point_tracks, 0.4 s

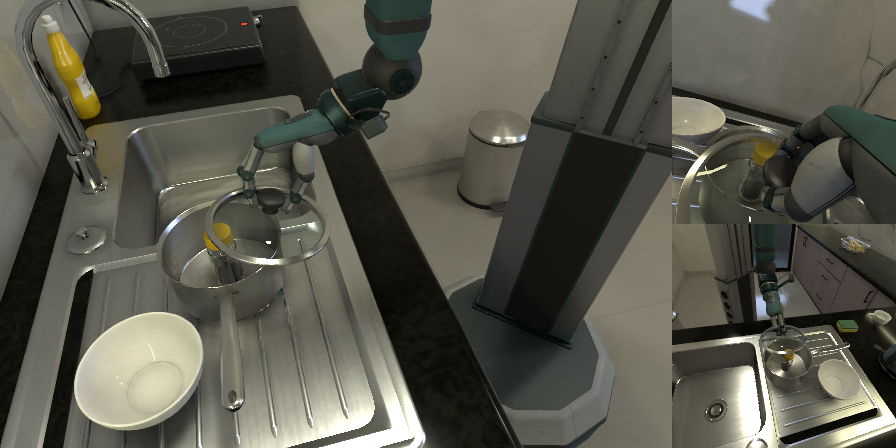R -90 -33 639, -24 90 37, -97 -24 -6, 27, tips 15 26 123, 21 69 125, 4 67 124. Camera 1425, -4 -71 -70
0: (288.2, 114.7, 0.595)
1: (286.9, 203.6, 0.640)
2: (254.2, 195.6, 0.638)
3: (0.015, 0.026, 0.123)
4: (0.021, 0.069, 0.125)
5: (0.004, 0.067, 0.124)

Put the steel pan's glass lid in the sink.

0: (288.2, 113.2, 0.593)
1: (280.4, 200.8, 0.639)
2: (260.5, 195.9, 0.637)
3: (0.020, 0.064, 0.107)
4: (0.020, 0.040, 0.114)
5: (0.005, 0.054, 0.120)
